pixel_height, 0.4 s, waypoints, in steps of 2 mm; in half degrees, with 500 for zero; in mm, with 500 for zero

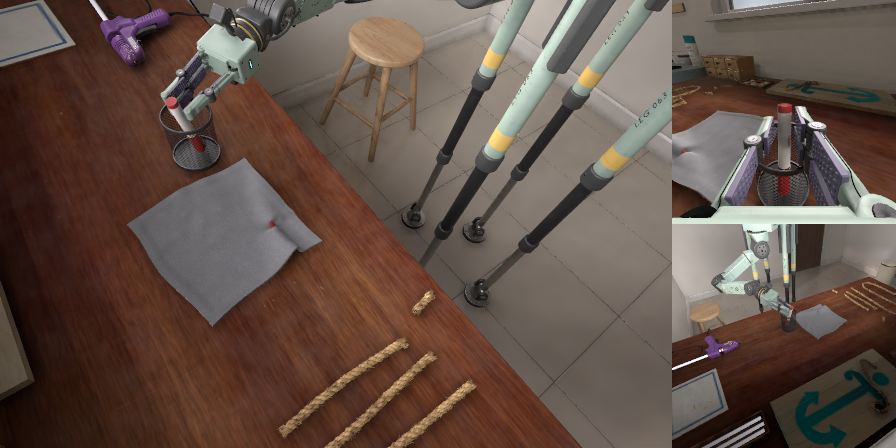R -196 445 495, -48 17 -86, -87 0 49, 25. Camera 1312, 8 84 54, 100 -10 0

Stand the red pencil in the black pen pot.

R183100436500500500515
